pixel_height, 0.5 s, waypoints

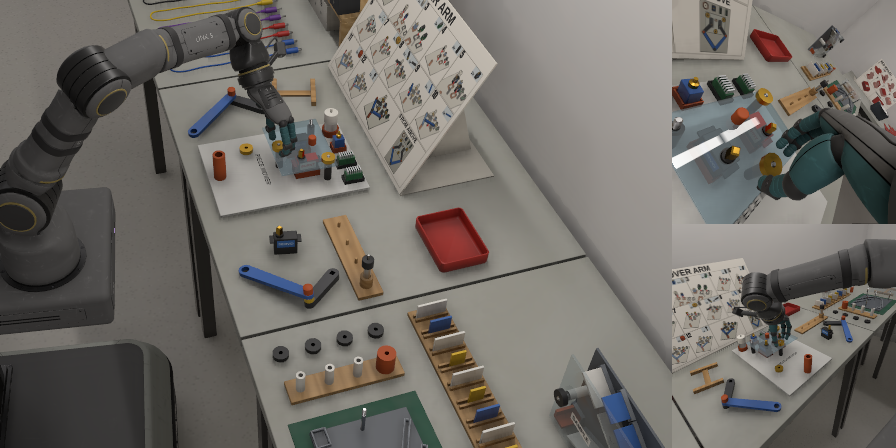R -64 1066 1274, 1 100 0, 56 -1 -83, 36, tips 13 15 105, 17 64 105, 3 63 105. Camera 1134, 3 71 71, 100 -4 0

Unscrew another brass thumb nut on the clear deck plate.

R278144063500500500493t499505500i500496500m500496500
